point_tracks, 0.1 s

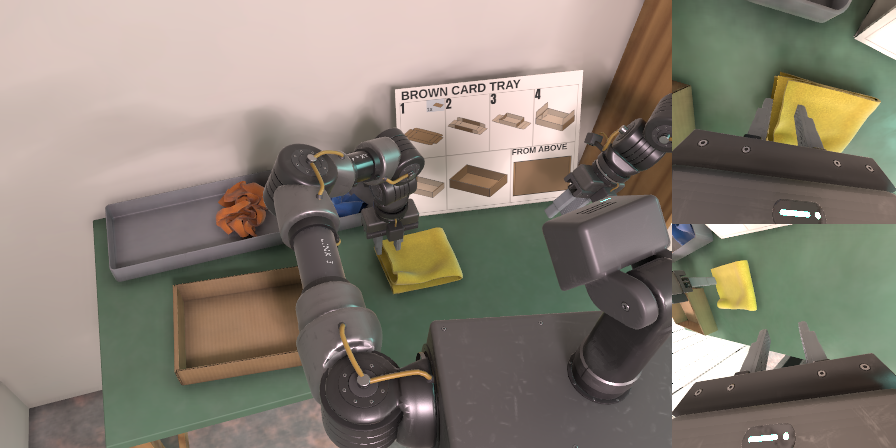R 455 -26 1325, -48 57 66, 82 3 58, 41. L 113 48 1417, 2 61 79, 97 -22 14, 32. Base. Camera 1203, -2 -61 -79
0: (603.2, 173.8, 1.245)
1: (549.2, 209.9, 1.307)
2: (567.7, 211.0, 1.342)
10: (389.3, 210.4, 1.322)
11: (398.1, 242.3, 1.420)
12: (375.4, 247.6, 1.413)
base: (0.000, 0.000, 0.000)

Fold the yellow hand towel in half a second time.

10: (390.6, 211.9, 1.332)
11: (398.1, 243.7, 1.431)
12: (377.8, 248.5, 1.424)
